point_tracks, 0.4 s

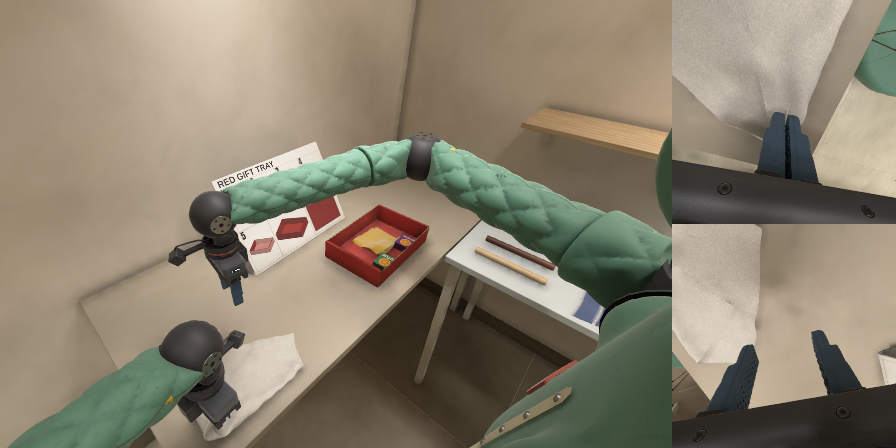R -234 151 734, -3 81 58, -63 -46 62, 51. L -220 360 606, -3 82 57, 79 37 -48, 2. Base. Camera 701, 3 -82 -58
0: (221.7, 249.2, 0.665)
1: (238.0, 299.8, 0.712)
2: (224.3, 281.1, 0.756)
10: (203.6, 381.8, 0.537)
11: (220.1, 420.5, 0.601)
12: (212.9, 412.8, 0.611)
base: (0.000, 0.000, 0.000)

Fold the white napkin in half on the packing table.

0: (189.5, 272.3, 0.632)
1: (208.8, 324.3, 0.678)
2: (195.5, 302.1, 0.725)
10: (204.3, 383.0, 0.537)
11: (221.0, 421.9, 0.601)
12: (213.4, 413.5, 0.612)
